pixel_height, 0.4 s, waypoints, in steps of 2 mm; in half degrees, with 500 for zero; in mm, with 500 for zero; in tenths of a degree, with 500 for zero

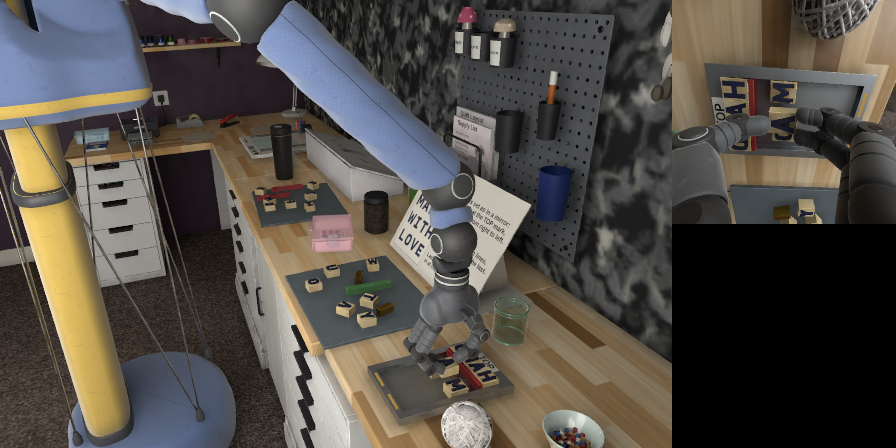R 186 664 804, 0 100 0, -95 0 -33, 28, tips 0 -27 159, 15 23 160, -15 23 160. Base. Camera 1460, -2 41 91, 100 4 0

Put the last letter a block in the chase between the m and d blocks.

R445367394500501500485t500509496i500492497m500492497 B500500500
